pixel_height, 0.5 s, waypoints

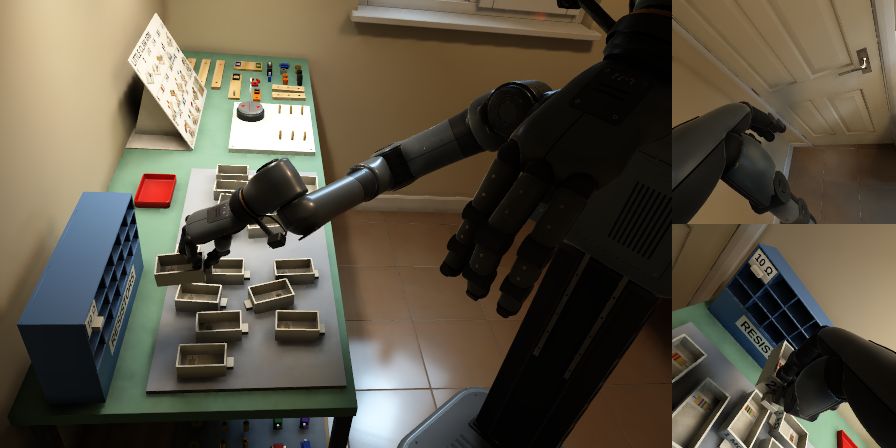R -173 656 710, -16 98 15, -97 -13 -22, 0, tips 16 40 123, 24 53 125, 6 53 124, -13 41 57. L 160 231 303, 0 100 0, 75 0 66, 96, tips 17 13 122, 29 -106 123, 6 -107 125, -18 -107 121. Camera 812, 6 61 79, 99 -11 0

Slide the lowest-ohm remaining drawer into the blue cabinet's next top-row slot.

R170286187500503503500t505531483i498480491m500485491r500500500 L515238581500500500500
